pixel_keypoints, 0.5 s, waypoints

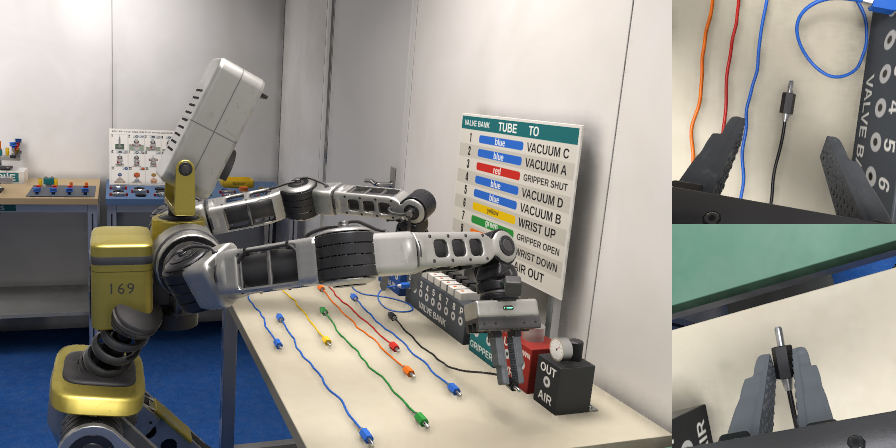R 278 244 1090, 7 96 -27, -96 0 -27, 15. L 142 136 1552, -15 83 53, 97 2 25, 61. Base. Camera 521, 6 -98 -19

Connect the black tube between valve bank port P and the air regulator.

R666619489685730488668732489 L574525493581591494544591493 B500500500
